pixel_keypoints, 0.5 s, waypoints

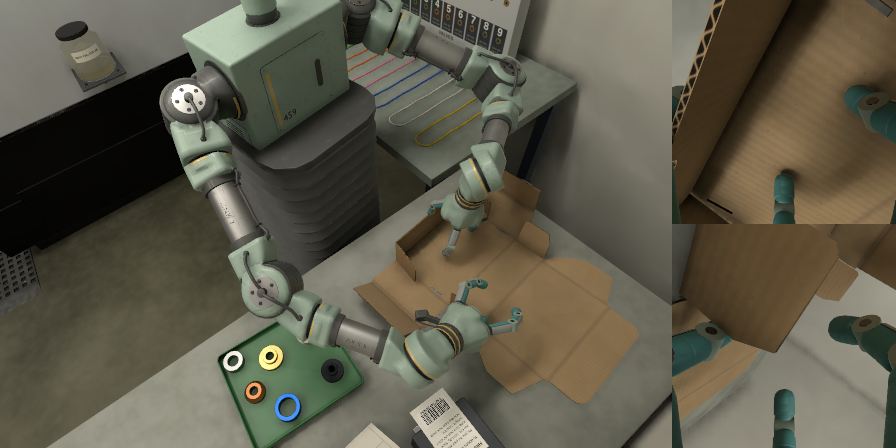R 315 166 813, 75 -24 62, 23 -77 -59, 74, tips 0 -45 147, 39 22 147, -38 22 146. L 283 19 999, -1 48 87, 98 -18 11, 96, tips 0 56 146, 49 -29 148, -48 -27 147. Base. Camera 869, -12 -58 -80

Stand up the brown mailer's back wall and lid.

R609638486636623487655573478t500500500i500500500m500500500 L626476506636506506589519506t500500501i496503500m491502500 B500500500
